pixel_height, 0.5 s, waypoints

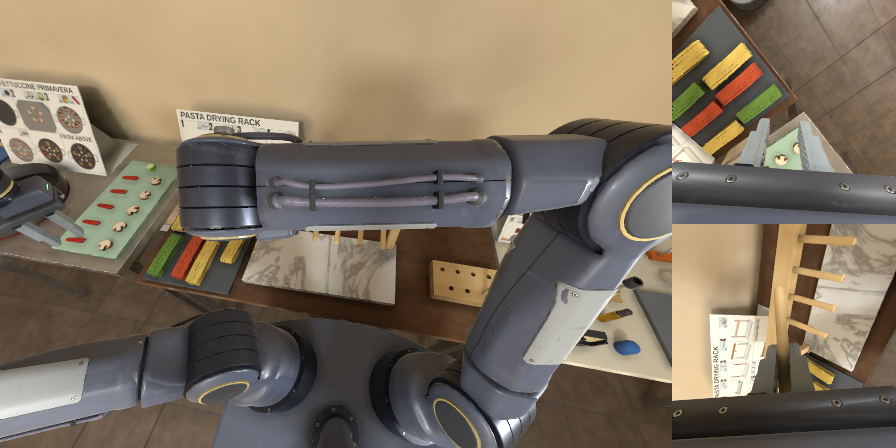R -78 326 271, 5 79 61, 12 61 -79, 11. L -552 429 260, 0 100 0, -80 0 -60, 30. Base. Camera 731, 0 83 56, 100 0 0

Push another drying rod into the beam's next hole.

R251214359514443471489 L064234302 B500500500
